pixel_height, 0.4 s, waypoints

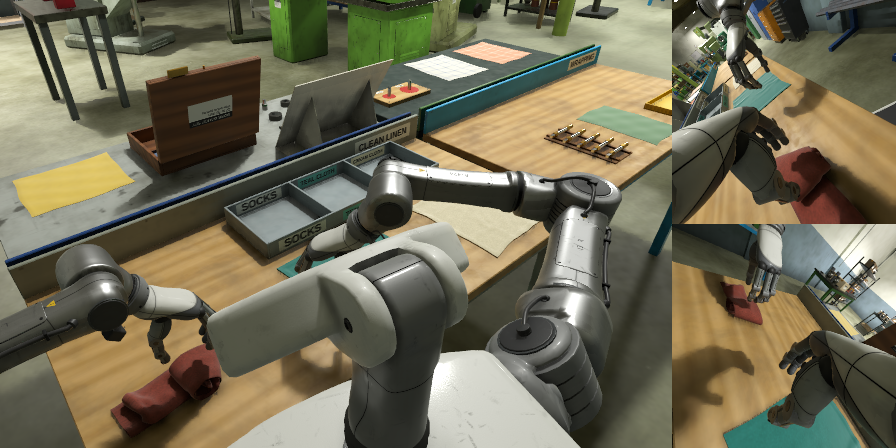R -24 643 693, 0 100 0, -98 0 22, 59, tips 12 13 134, 25 88 136, 7 88 135, -12 89 131. L -273 663 561, -4 100 -2, -83 -5 -56, 59, tips 12 -13 134, 25 -89 136, 6 -89 135, -11 -90 132. Base. Camera 755, -1 58 82, 100 1 0

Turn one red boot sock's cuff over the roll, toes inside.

R328287113500500500499t500500500i500500500m500500500r500500500 L190345094498501504501t500500500i500500500m500500500r500500500 B500500500
